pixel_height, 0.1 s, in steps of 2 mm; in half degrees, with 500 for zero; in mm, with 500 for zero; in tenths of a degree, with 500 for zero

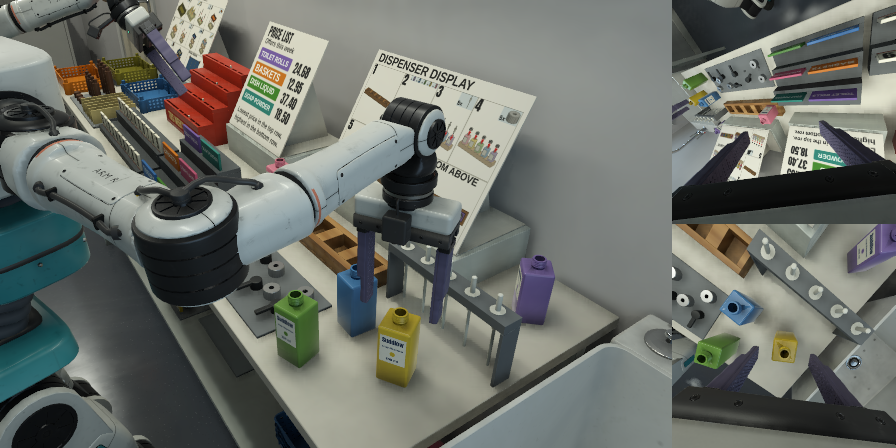R 89 484 599, 0 100 0, 89 0 -46, 92. L -356 355 1237, 59 77 -22, -32 48 81, 128. Base. Camera 1445, 0 51 86, 100 0 0

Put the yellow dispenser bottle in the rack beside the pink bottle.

R399303478500500500496 L181082545 B500500500
